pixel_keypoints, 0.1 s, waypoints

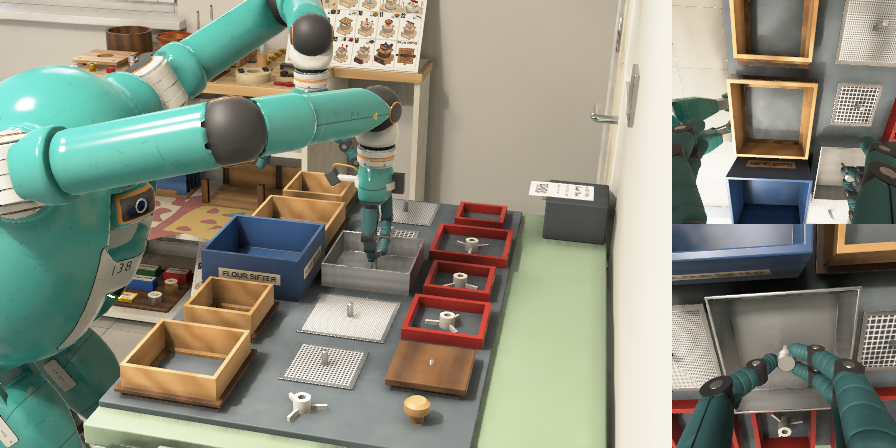R 62 40 1578, -1 93 38, 25 -36 90, 12, tips 0 -15 145, 12 14 146, -12 15 146. L -44 -97 1703, -2 93 37, 97 11 -23, 126, tips 0 89 137, 12 -88 138, -12 -88 138. Base. Camera 688, 1 -93 -38

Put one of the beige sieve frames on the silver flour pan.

R539406493535514496538508490t500522489i500483493m500482492 L474317500t500500500i500499500m500499500 B500500500
